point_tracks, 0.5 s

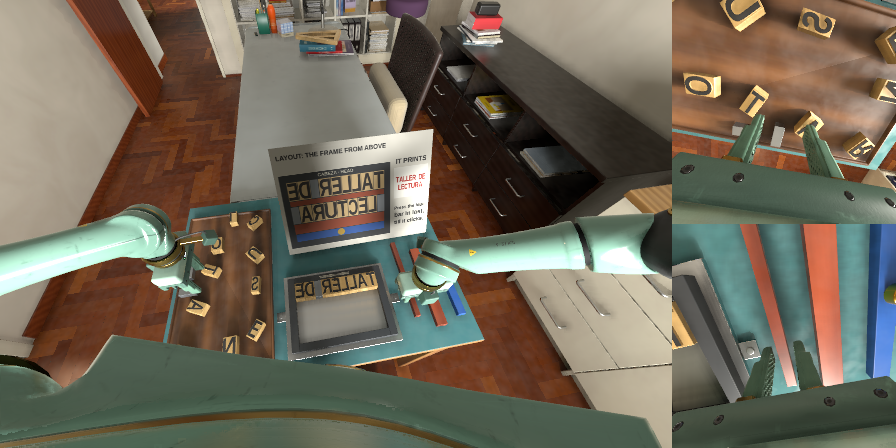R 197 186 642, 0 57 82, 98 -15 10, 25. L -334 128 596, 0 56 83, 17 81 -56, 49. Base. Camera 654, 0 -56 -83
0: (425.0, 277.2, 0.543)
1: (403.0, 296.7, 0.640)
2: (419.5, 293.7, 0.644)
10: (167.8, 253.3, 0.497)
11: (193.4, 290.4, 0.577)
12: (197.5, 263.5, 0.615)
base: (0.000, 0.000, 0.000)

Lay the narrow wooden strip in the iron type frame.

0: (425.1, 277.2, 0.542)
1: (407.6, 295.8, 0.640)
2: (415.0, 294.4, 0.642)
10: (167.8, 253.3, 0.497)
11: (193.4, 290.5, 0.577)
12: (197.4, 263.5, 0.615)
